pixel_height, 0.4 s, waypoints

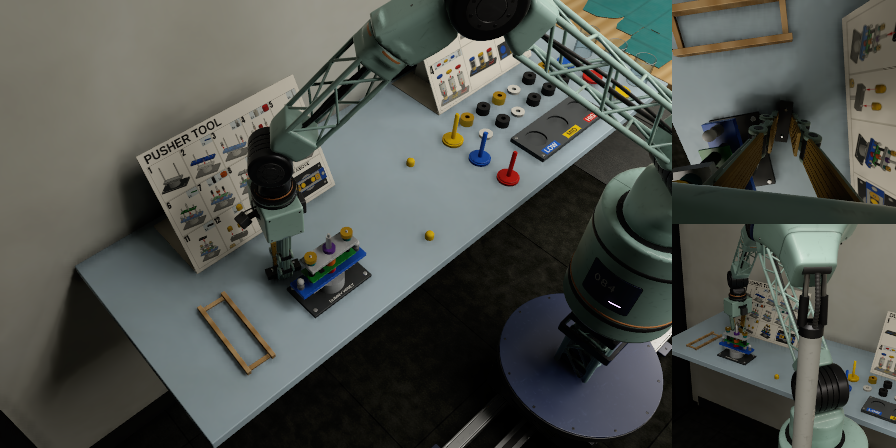R -125 1170 857, 0 100 0, -39 0 92, 23. Base. Camera 1197, 0 77 64, 100 0 0

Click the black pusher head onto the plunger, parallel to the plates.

R301225171500475500478 B500500500
